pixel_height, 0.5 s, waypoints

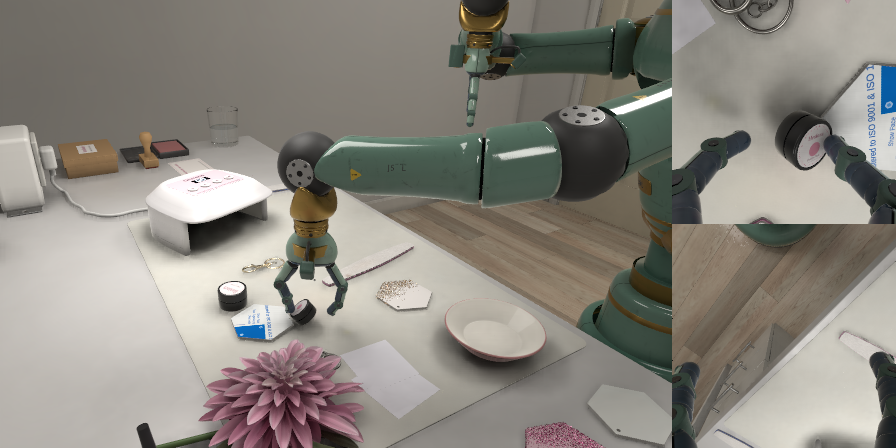R 210 154 756, 0 100 0, -24 0 -97, 83, tips 0 -49 96, 0 49 97. L -22 325 479, 1 100 -1, -100 1 9, 37, tips 0 26 97, 0 -22 97. Camera 350, 1 41 91, 100 -2 0

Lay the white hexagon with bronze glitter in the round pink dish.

R469113196500500500500 L358266066500463500523t500509500i500488500
